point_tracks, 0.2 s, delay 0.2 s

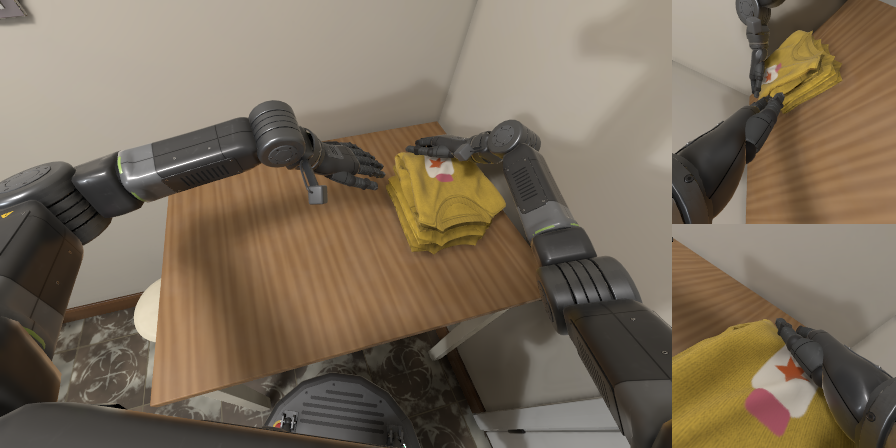R 233 -136 762, -27 52 81, -42 -82 39, 0, tips 64 96 80, 23 81 105, 4 84 111, -13 79 106, -32 68 91. L 2 -67 618, -7 44 89, -89 37 -25, 30, tips 55 -104 74, 27 -144 97, 5 -153 102, -18 -145 97, -40 -122 85. Base. Camera 583, -1 -58 -82
0: (453.1, 134.3, 0.665)
1: (427.7, 172.9, 0.759)
2: (423.5, 167.0, 0.766)
3: (0.064, 0.096, 0.080)
4: (0.023, 0.081, 0.105)
5: (0.004, 0.084, 0.111)
6: (-0.013, 0.079, 0.106)
7: (-0.032, 0.068, 0.091)
10: (341.1, 153.3, 0.511)
11: (325.4, 195.0, 0.612)
12: (346.7, 186.8, 0.624)
13: (0.055, -0.104, 0.074)
14: (0.027, -0.144, 0.097)
15: (0.005, -0.153, 0.102)
16: (-0.018, -0.145, 0.097)
17: (-0.040, -0.122, 0.085)
base: (0.000, 0.000, 0.000)

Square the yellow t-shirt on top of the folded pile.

0: (451.9, 136.6, 0.661)
1: (426.7, 175.3, 0.754)
2: (422.4, 169.5, 0.762)
4: (0.023, 0.080, 0.105)
10: (341.1, 153.3, 0.511)
11: (325.3, 195.0, 0.612)
12: (346.8, 186.7, 0.625)
13: (0.056, -0.104, 0.074)
15: (0.005, -0.154, 0.102)
